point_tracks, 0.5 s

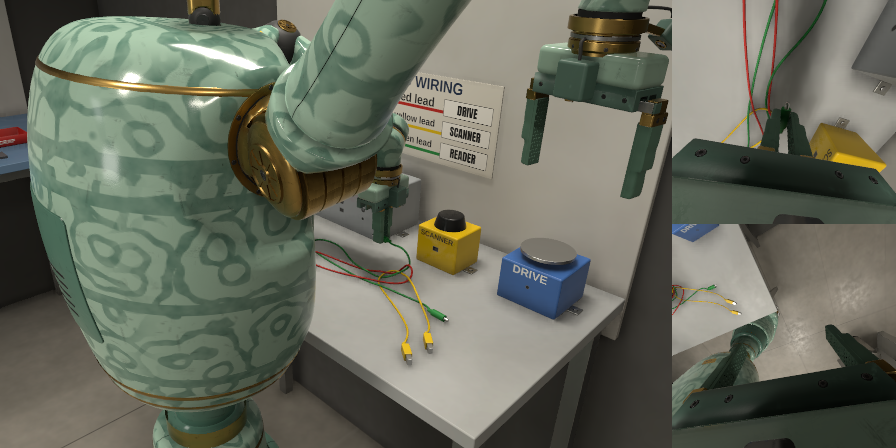R 256 -59 597, -1 91 42, 56 35 -75, 110. L 94 23 1159, -1 91 42, 66 -31 68, 12. Base. Camera 584, 1 -91 -42
0: (601.0, 49.3, 0.547)
1: (526.9, 151.1, 0.646)
2: (636.2, 185.7, 0.548)
10: (383.1, 179.2, 1.109)
11: (385.3, 231.7, 1.170)
12: (376.0, 236.7, 1.148)
base: (0.000, 0.000, 0.000)

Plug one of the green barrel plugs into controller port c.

10: (361.1, 172.7, 1.168)
11: (364.0, 225.6, 1.217)
12: (354.7, 225.0, 1.219)
